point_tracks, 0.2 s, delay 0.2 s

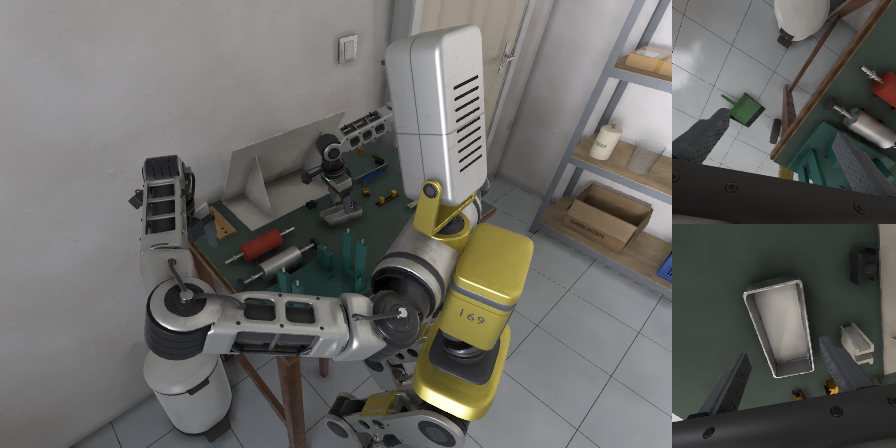R 14 -68 1203, 16 68 72, -52 -56 64, 74. L -302 71 806, -2 76 65, 50 -55 66, 110. Base. Camera 805, 2 -76 -65
0: (333.5, 171.5, 1.117)
1: (347.7, 209.3, 1.173)
2: (331.9, 193.5, 1.233)
10: (176.9, 212.4, 0.728)
11: (213.2, 239.0, 0.849)
12: (166.4, 277.0, 0.763)
base: (0.000, 0.000, 0.000)

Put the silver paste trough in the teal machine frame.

0: (335.7, 170.2, 1.122)
1: (349.8, 207.9, 1.178)
2: (334.2, 192.1, 1.239)
10: (176.8, 212.3, 0.728)
11: (213.1, 238.8, 0.849)
12: (166.2, 276.9, 0.763)
